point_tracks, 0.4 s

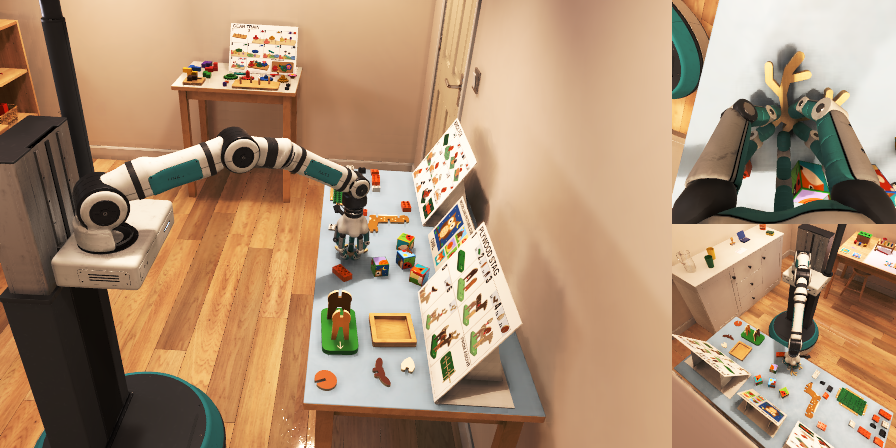R 48 95 1823, -5 85 52, 92 25 -31, 24, tips 0 -20 147, 22 -7 146, 12 16 147, -12 16 146, -19 -6 146. Base. Camera 1048, 5 -85 -52
0: (351.9, 220.8, 1.760)
1: (343.3, 250.3, 1.830)
2: (355.7, 253.9, 1.816)
3: (0.000, -0.020, 0.147)
4: (0.022, -0.007, 0.146)
5: (0.012, 0.016, 0.147)
6: (-0.012, 0.016, 0.146)
7: (-0.019, -0.006, 0.146)
base: (0.000, 0.000, 0.000)

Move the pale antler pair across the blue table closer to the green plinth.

0: (352.1, 220.2, 1.759)
1: (346.5, 250.6, 1.825)
2: (352.8, 252.4, 1.818)
3: (0.000, -0.010, 0.141)
4: (0.006, -0.002, 0.138)
5: (0.003, 0.005, 0.138)
6: (-0.002, 0.003, 0.138)
7: (-0.007, -0.002, 0.139)
